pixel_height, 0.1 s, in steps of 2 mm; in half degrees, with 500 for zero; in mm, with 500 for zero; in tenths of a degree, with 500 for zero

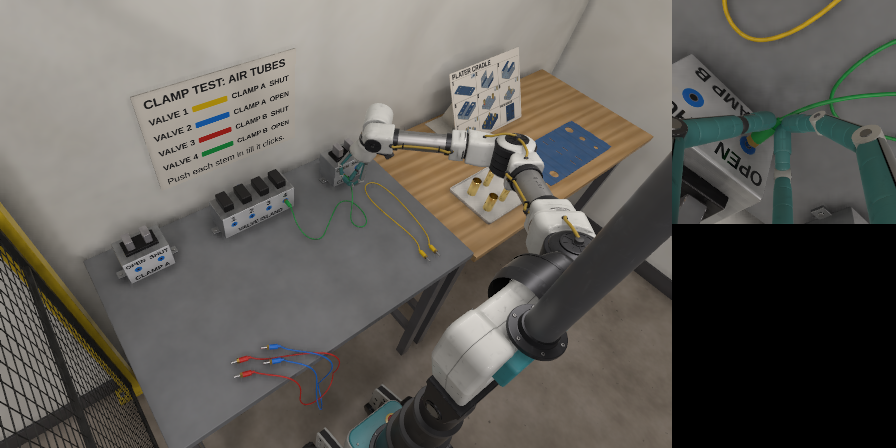R 127 1041 1025, -19 97 13, -56 0 -83, 2, tips 0 -15 197, 4 2 201, -4 1 200. Base. Camera 1955, 6 78 63, 100 -8 0

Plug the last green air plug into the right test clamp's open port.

R345178459502499501509t500504499i484491493m515492493 B500500500
